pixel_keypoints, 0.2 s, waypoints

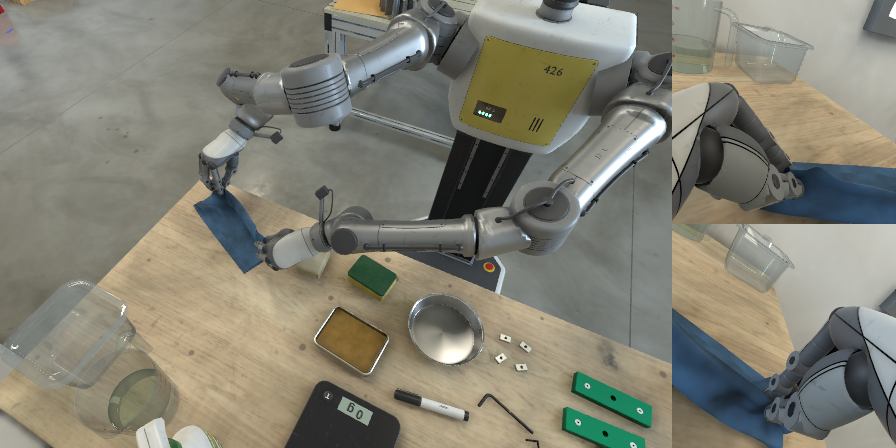R -299 -92 954, -25 75 62, -66 34 -67, 0, tips 17 42 135, 26 53 135, 6 54 135, -11 52 132. L -171 46 854, -63 -1 77, 67 -51 54, 0, tips 17 -42 136, 18 -56 136, 7 -48 68, -11 -46 60. Camera 759, 1 -60 -80

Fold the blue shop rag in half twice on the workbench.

R393387518392446514386448515t505536482i493482491m499489494r500501500 L458533515433526514426532514t505462481i507536480m500500500r500500500
